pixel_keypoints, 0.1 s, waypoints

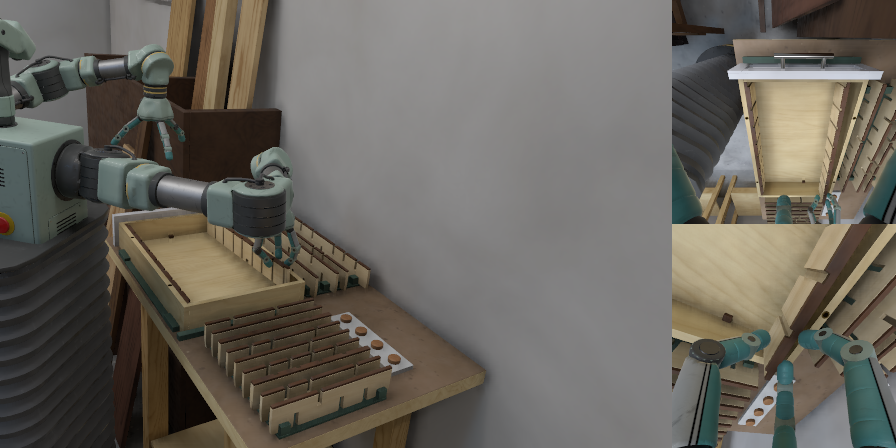R -141 85 1404, 1 89 45, 83 -26 49, 32, tips 0 -24 147, 20 13 147, -20 14 147. L -498 -202 1596, -11 92 37, 43 -29 85, 142, tips 0 109 127, 95 -55 129, -95 -55 129. Base. Camera 715, 11 -92 -37

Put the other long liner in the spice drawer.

R445464494434536490451531488t500500500i501500500m500498500 L320325500340382500299398500t500500500i501499499m499499499 B500500500
